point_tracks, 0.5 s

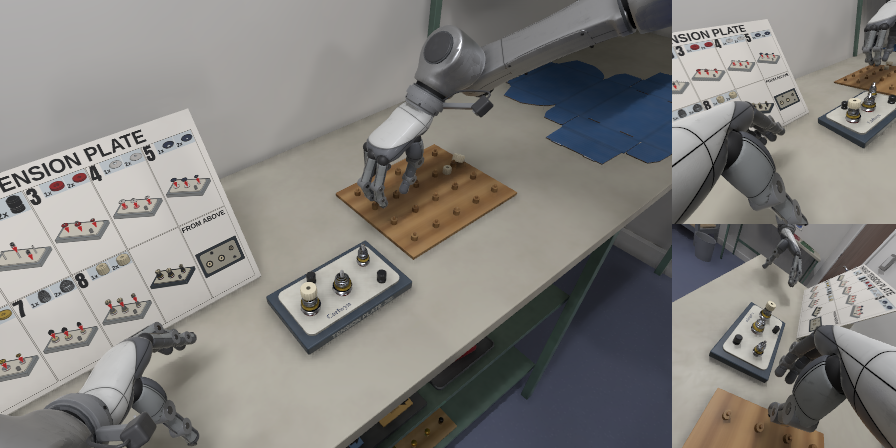R 98 -55 779, 4 75 66, -87 35 -35, 34, tips 15 26 134, 26 76 136, 7 76 135, -11 44 71. L -185 200 564, 41 46 79, 32 74 -60, 104, tips 9 10 133, 25 -112 135, 6 -113 135, -11 -113 131. Base. Camera 601, -4 -73 -68
0: (395.3, 129.6, 0.700)
1: (404.4, 186.1, 0.789)
2: (378.7, 196.3, 0.770)
3: (0.015, 0.026, 0.134)
4: (0.026, 0.076, 0.136)
5: (0.007, 0.076, 0.135)
6: (-0.011, 0.044, 0.071)
10: (110.0, 362.1, 0.470)
11: (193.4, 433.4, 0.527)
12: (181.5, 339.1, 0.601)
13: (0.009, 0.010, 0.133)
14: (0.025, -0.112, 0.135)
15: (0.006, -0.113, 0.135)
16: (-0.011, -0.113, 0.131)
base: (0.000, 0.000, 0.000)

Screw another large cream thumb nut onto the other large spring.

0: (417.5, 114.2, 0.746)
1: (425.1, 173.1, 0.827)
2: (397.0, 177.0, 0.819)
3: (0.015, 0.025, 0.134)
10: (109.9, 362.3, 0.470)
11: (193.4, 433.5, 0.527)
12: (181.4, 339.2, 0.601)
